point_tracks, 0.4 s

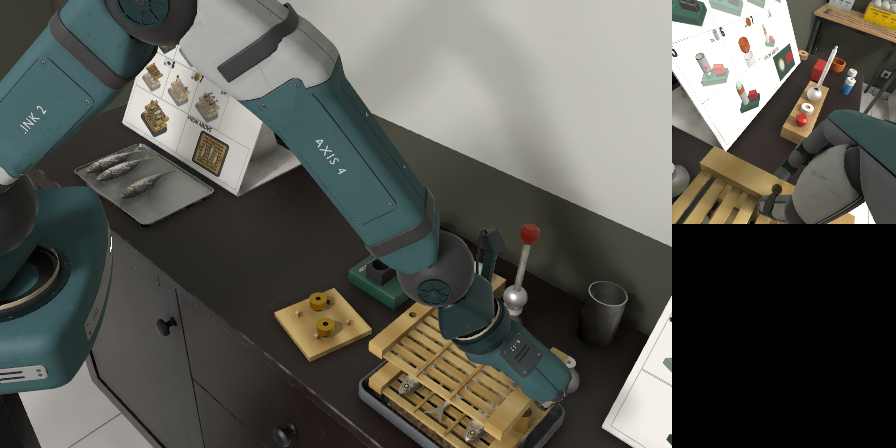R 229 192 791, 19 48 86, 72 52 -45, 7, tips 16 31 124, 15 61 125, 6 45 63. Base. Camera 1597, 1 -80 -60
0: (536.2, 353.7, 0.688)
1: (519.4, 378.6, 0.797)
2: (539.3, 393.3, 0.784)
3: (0.016, 0.031, 0.124)
4: (0.015, 0.061, 0.125)
5: (0.006, 0.045, 0.063)
base: (0.000, 0.000, 0.000)

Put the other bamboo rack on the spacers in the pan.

0: (535.1, 356.4, 0.692)
1: (521.3, 382.7, 0.799)
2: (535.7, 393.4, 0.790)
3: (0.019, 0.061, 0.112)
4: (0.021, 0.033, 0.112)
